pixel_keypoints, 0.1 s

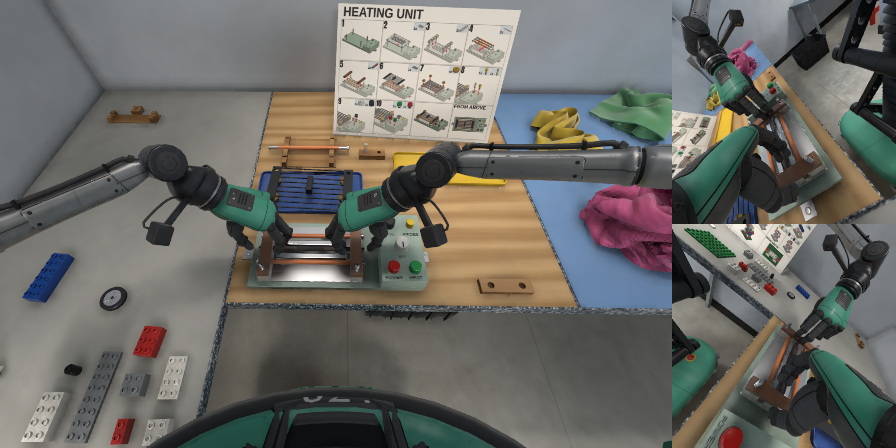R 39 41 573, 0 57 82, -100 -1 1, 38, tips 15 21 124, 24 73 126, 7 73 125, -10 40 66, -21 39 60. L -137 40 575, 0 57 82, -100 -1 1, 38, tips 15 -20 124, 24 -73 125, 6 -73 126, -10 -40 66, -21 -39 60. Base. Head 0 52. Camera 1363, 0 -57 -82

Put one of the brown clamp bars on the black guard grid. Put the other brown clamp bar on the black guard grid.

R524479524534536520504536519t500500500i499500500m500500500r500500500l500500500 L414479524412536520445537520t500500500i500500500m500500500r500500500l500500500
